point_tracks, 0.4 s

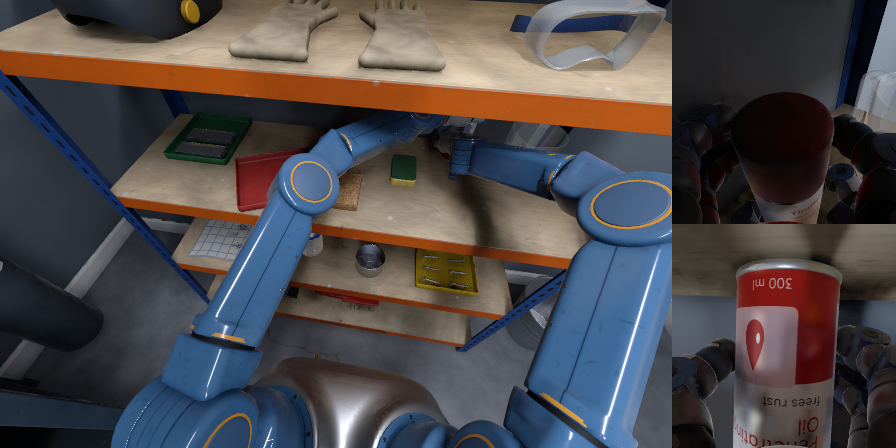R 339 -235 779, 28 -41 87, -95 -25 19, 59, tips 0 -41 116, 15 41 118, -16 40 117. L 333 -298 698, 81 -36 47, 57 65 -49, 59, tips 0 41 115, 14 -41 117, -16 -41 117. Camera 534, 0 -61 -79
0: (461.4, 146.1, 0.675)
1: (471.4, 141.5, 0.771)
2: (442.2, 136.1, 0.787)
3: (0.000, -0.041, 0.116)
4: (0.015, 0.041, 0.118)
5: (-0.016, 0.040, 0.117)
10: (438.1, 111.8, 0.641)
11: (481.7, 110.9, 0.678)
12: (456.1, 97.0, 0.717)
13: (0.000, 0.041, 0.115)
14: (0.014, -0.041, 0.117)
15: (-0.016, -0.041, 0.117)

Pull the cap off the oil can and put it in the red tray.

0: (461.0, 146.7, 0.676)
1: (468.2, 141.5, 0.774)
2: (444.6, 137.1, 0.786)
3: (0.000, -0.020, 0.109)
4: (0.015, 0.021, 0.113)
5: (-0.015, 0.022, 0.113)
10: (439.7, 105.3, 0.629)
11: (483.6, 99.0, 0.661)
12: (462.0, 88.0, 0.693)
13: (0.000, 0.020, 0.110)
14: (0.016, -0.023, 0.113)
15: (-0.015, -0.023, 0.113)
